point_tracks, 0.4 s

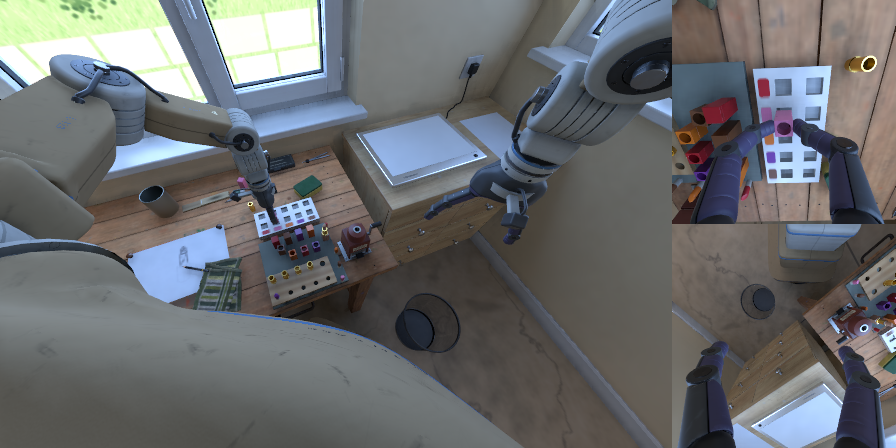R 255 4 430, 0 54 84, -93 -31 20, 126, tips 0 -74 146, 0 74 147. L -205 -28 730, 0 54 84, -37 -78 50, 15, tips 0 16 146, 0 -16 146. Base. Camera 663, 0 -54 -84
0: (508.3, 181.4, 0.329)
1: (508.9, 237.3, 0.416)
2: (429.2, 213.2, 0.445)
3: (0.000, -0.074, 0.146)
4: (0.000, 0.074, 0.147)
10: (262.1, 189.9, 0.629)
11: (270.8, 210.4, 0.739)
12: (273.2, 218.7, 0.721)
13: (0.000, 0.016, 0.146)
14: (0.000, -0.016, 0.146)
base: (0.000, 0.000, 0.000)

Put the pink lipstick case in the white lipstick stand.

0: (508.3, 181.4, 0.329)
1: (508.9, 237.2, 0.416)
2: (429.2, 213.1, 0.445)
10: (262.4, 190.6, 0.631)
11: (271.7, 212.5, 0.737)
12: (273.1, 217.3, 0.727)
13: (0.000, 0.002, 0.141)
14: (0.000, 0.003, 0.138)
base: (0.000, 0.000, -0.001)
